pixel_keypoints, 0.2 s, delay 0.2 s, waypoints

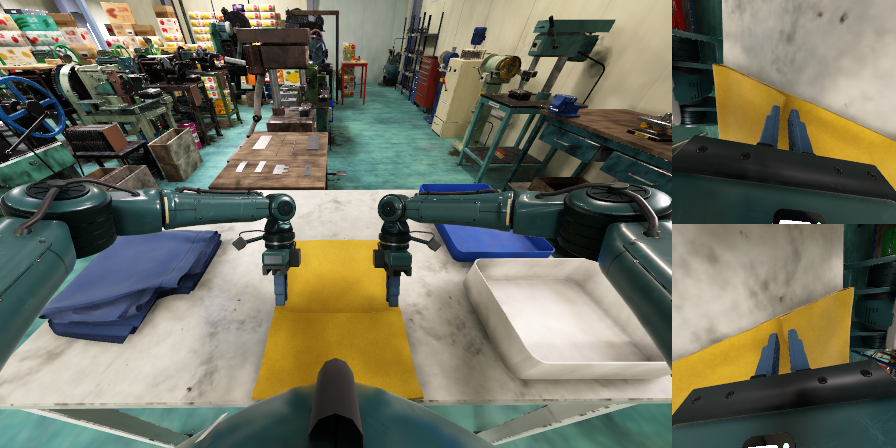R 129 172 516, -1 99 12, 0 12 -99, 14. L -126 170 518, 1 99 12, 0 -12 99, 13. Base. Head 0 40. Camera 500, 0 -77 -64

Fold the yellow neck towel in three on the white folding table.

R556529510 L444527509447599509444607510 B500500500 E501500
